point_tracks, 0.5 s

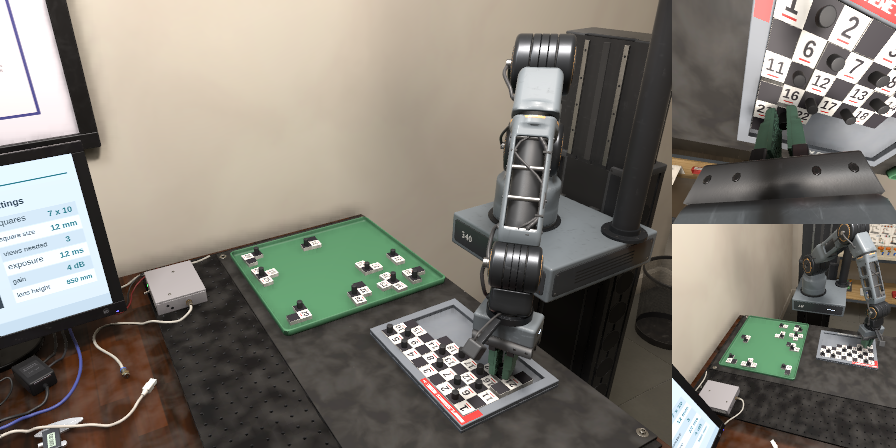R 273 232 900, 4 89 45, -83 -22 51, 11. Base. Camera 1441, -4 -89 -45
0: (509.2, 303.6, 0.847)
1: (510.8, 367.4, 0.893)
2: (492.4, 360.8, 0.908)
base: (0.000, 0.000, 0.000)

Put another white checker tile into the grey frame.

0: (508.7, 307.9, 0.848)
1: (514.8, 373.2, 0.890)
2: (487.5, 363.2, 0.913)
